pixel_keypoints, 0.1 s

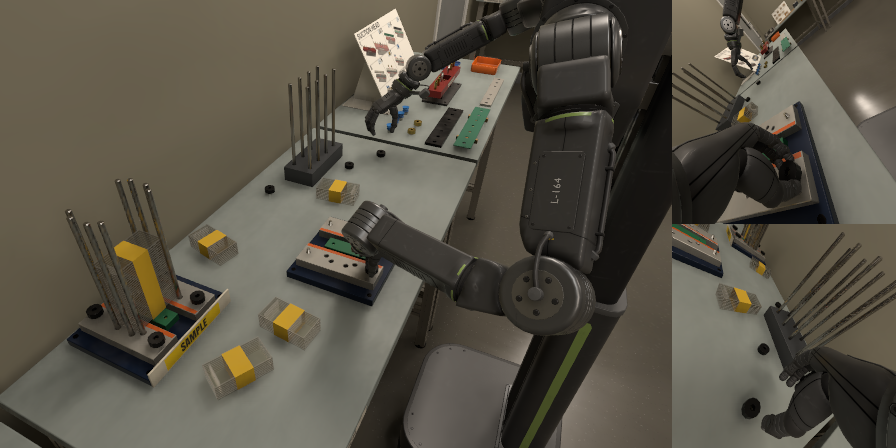R 140 -280 1356, -1 79 61, -97 14 -20, 45, tips 13 11 105, 17 69 105, 3 69 105, -11 69 102, -23 71 91. L 73 88 931, -1 79 61, -10 61 -79, 19, tips 13 -22 104, 21 -54 105, 5 -54 105, -8 -36 47, -18 -35 43. Base. Camera 691, 1 -79 -61

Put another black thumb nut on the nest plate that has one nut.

R548301501557357501534361500t500500500i500500500m500500500r500501500l500500500 L538493499532567507537557492t503466485i497517494m499517492r500501501l500500500 B500500500
